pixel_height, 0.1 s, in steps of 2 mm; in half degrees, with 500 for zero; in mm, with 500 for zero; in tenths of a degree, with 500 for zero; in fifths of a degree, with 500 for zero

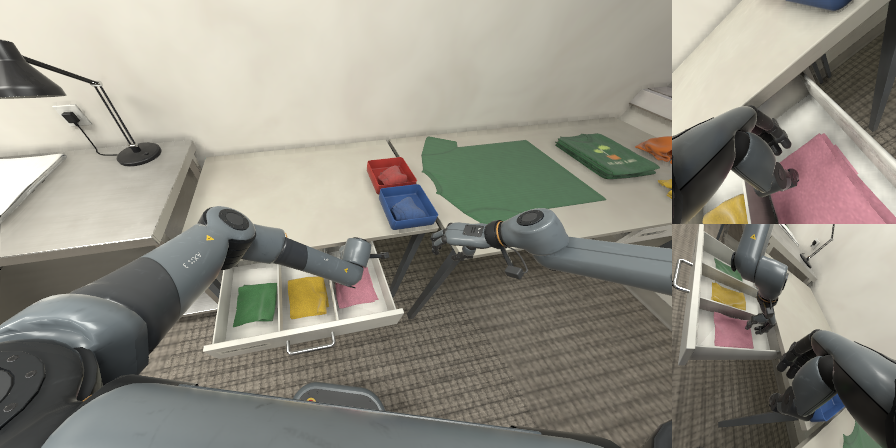R 315 547 350, 4 99 14, -85 -4 52, 32, tips 16 23 123, 26 72 125, 6 72 125, -13 40 67. L 62 747 417, 4 98 -18, 19 -19 -96, 30, tips 17 -23 123, 26 -70 125, 6 -70 125, -13 -40 67. Base. Head 6 50. Camera 1486, 0 77 64, 100 0 0

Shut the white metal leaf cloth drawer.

R446252470500500500499t500500500i500500500m500499500r500500500 L352265376504500501501t500500500i500501500m500500500r500500500 B500500500
